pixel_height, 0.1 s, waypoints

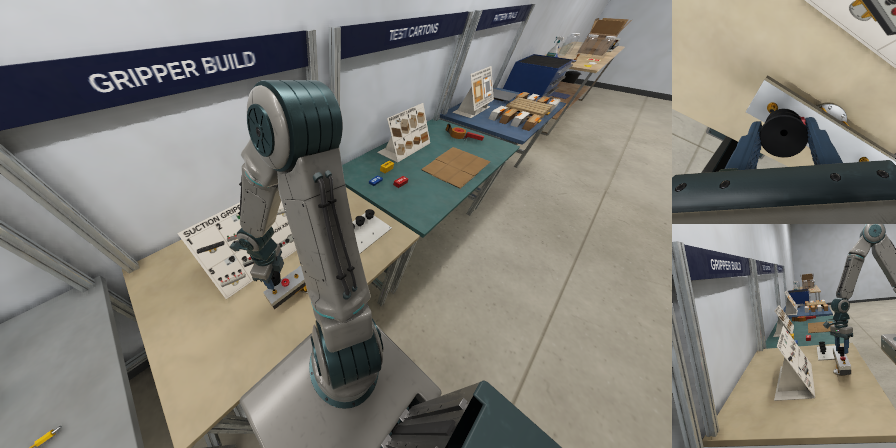R -203 653 369, 0 100 0, 18 0 98, 46. Base. Camera 826, 0 73 68, 100 0 0

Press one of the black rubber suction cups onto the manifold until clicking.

R271284157499495500490
